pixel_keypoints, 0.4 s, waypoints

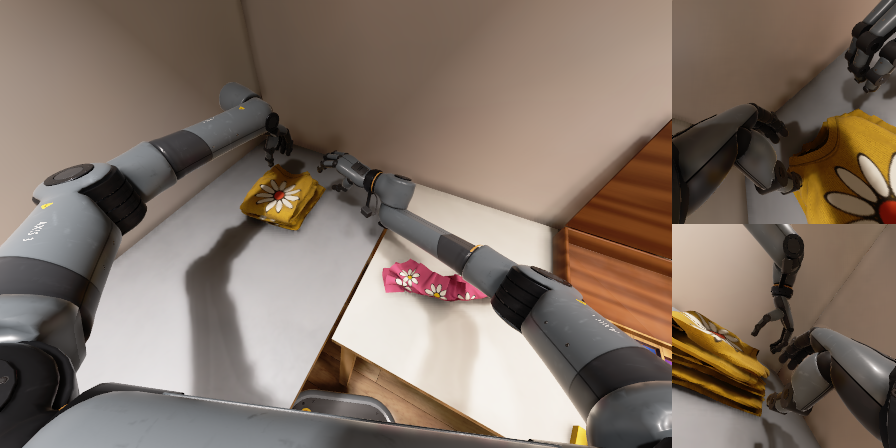R -19 -138 753, -55 9 83, -54 -79 -28, 49, tips 17 14 124, 27 80 125, 6 80 125, -16 80 121. L -178 -209 784, -11 65 75, -44 64 -62, 59, tips 17 -9 123, 27 -84 125, 6 -85 124, -16 -85 121. Base. Camera 1372, 0 -63 -78

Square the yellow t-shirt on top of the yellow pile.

R518413500501446501486413498t500500500i500500500m500501500r500500500 L430343494427410496444388500t500505500i500495500m500495500r500495500 B500500500
